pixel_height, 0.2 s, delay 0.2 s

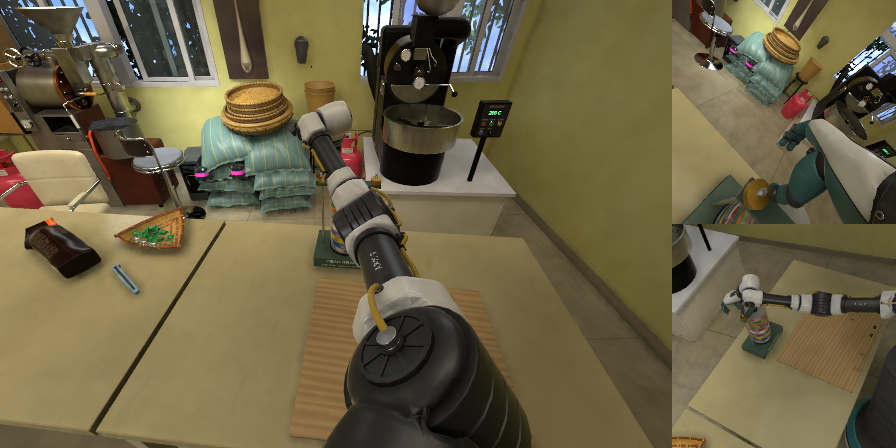R -36 420 809, -1 100 7, -16 -7 98, 57, tips 12 12 124, 24 84 125, 7 84 125, -10 40 66, -21 39 60. Base. Head -62 38. Camera 748, 0 63 78, 100 0 0

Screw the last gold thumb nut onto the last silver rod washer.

R325168327500500500505t505495500i500500500m500500500r500500500l501500500 E501500
